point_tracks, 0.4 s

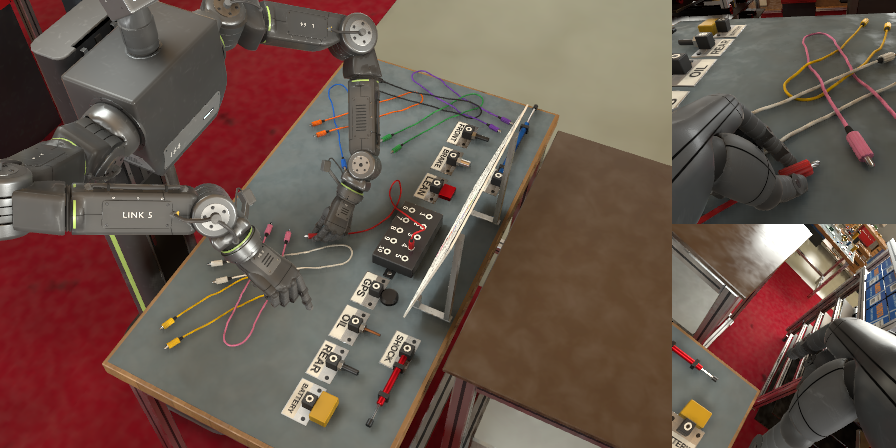R -87 114 1199, 3 62 78, 88 35 -31, 61, tips 13 -11 103, 13 89 104, 5 37 63, -9 34 56, -18 32 50. L -47 25 1736, -56 50 66, 4 -78 62, 2, tips 13 -28 105, 13 -49 106, 5 -37 58, -9 -34 52, -17 -33 47. Base. Camera 1381, -3 -63 -78
0: (274.6, 249.2, 1.105)
1: (260.3, 283.8, 1.211)
2: (303.1, 302.6, 1.186)
3: (0.013, -0.011, 0.103)
4: (0.013, 0.089, 0.104)
5: (0.005, 0.037, 0.063)
6: (-0.009, 0.034, 0.056)
7: (-0.018, 0.032, 0.050)
10: (343.9, 207.8, 1.657)
11: (315.1, 230.1, 1.743)
12: (314.6, 237.5, 1.729)
13: (0.013, -0.028, 0.105)
14: (0.013, -0.049, 0.106)
15: (0.005, -0.037, 0.058)
16: (-0.009, -0.034, 0.052)
17: (-0.017, -0.033, 0.047)
base: (0.000, 0.000, 0.000)

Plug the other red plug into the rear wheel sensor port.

0: (274.6, 249.2, 1.105)
1: (260.3, 283.9, 1.211)
2: (303.1, 302.6, 1.186)
3: (0.013, -0.010, 0.103)
4: (0.014, 0.089, 0.104)
5: (0.005, 0.036, 0.063)
10: (343.6, 205.3, 1.651)
11: (314.7, 228.1, 1.736)
12: (314.2, 234.9, 1.724)
13: (0.013, -0.036, 0.103)
14: (0.014, -0.042, 0.104)
15: (0.005, -0.037, 0.055)
16: (-0.009, -0.035, 0.049)
17: (-0.017, -0.033, 0.045)
